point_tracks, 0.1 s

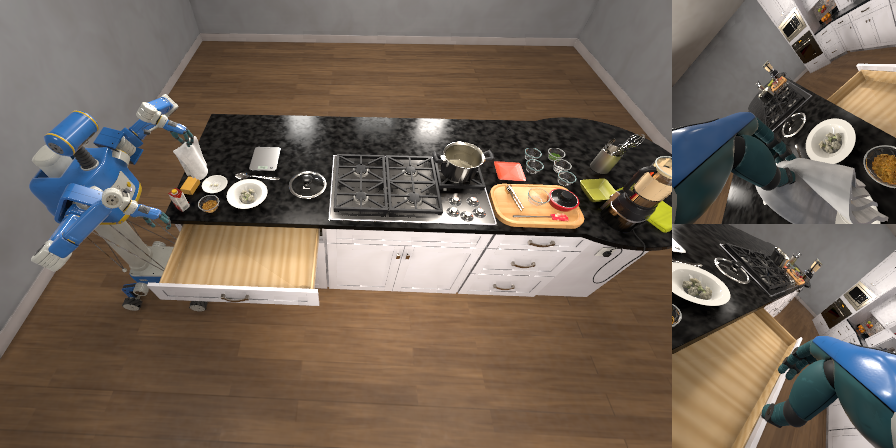R -783 5 1480, 1 61 79, 100 2 -2, 50, tips 15 14 124, 21 79 125, 4 79 125. L -758 -408 1696, 18 60 78, -98 10 15, 5, tips 7 -33 125, 21 -50 125, 4 -55 126. Base. Camera 2349, -1 -61 -79
0: (147.2, 206.7, 1.385)
1: (151.7, 224.0, 1.481)
2: (167.2, 224.3, 1.479)
3: (0.015, 0.014, 0.124)
4: (0.021, 0.079, 0.125)
5: (0.004, 0.079, 0.125)
10: (173.6, 123.5, 1.603)
11: (184.5, 143.4, 1.698)
12: (189.0, 142.8, 1.694)
13: (0.007, -0.033, 0.125)
14: (0.021, -0.050, 0.125)
15: (0.004, -0.055, 0.126)
base: (0.000, 0.000, 0.000)

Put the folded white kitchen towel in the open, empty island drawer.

0: (147.2, 206.6, 1.385)
1: (151.6, 224.0, 1.481)
2: (167.2, 224.2, 1.479)
3: (0.015, 0.015, 0.124)
10: (173.6, 123.5, 1.602)
11: (184.9, 143.3, 1.697)
12: (188.5, 142.8, 1.694)
13: (0.016, -0.049, 0.121)
14: (0.020, -0.043, 0.122)
15: (0.005, -0.049, 0.124)
base: (0.002, -0.007, 0.000)
